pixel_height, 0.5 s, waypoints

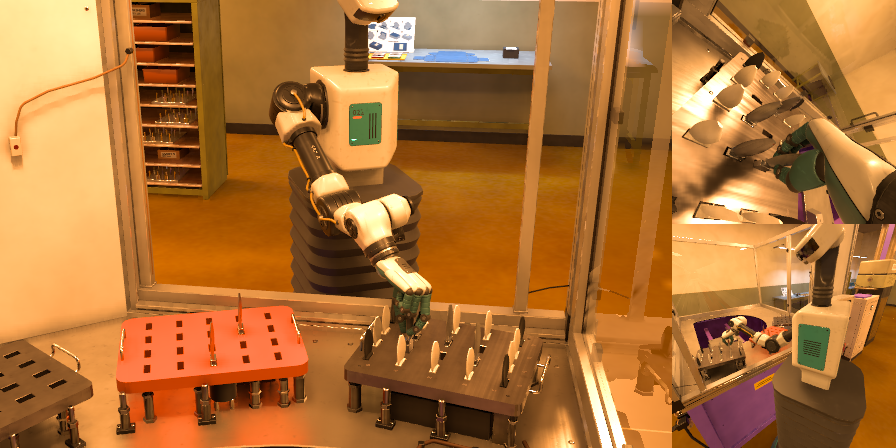R 142 734 1398, -7 96 -26, 83 -8 -55, 2, tips 15 37 124, 24 53 126, 7 54 125, -10 43 56, -22 42 51. Base. Camera 879, 0 35 94, 100 0 0

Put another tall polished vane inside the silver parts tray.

R408334129500500500498t501513496i498493497m499493497r500500500l500500500
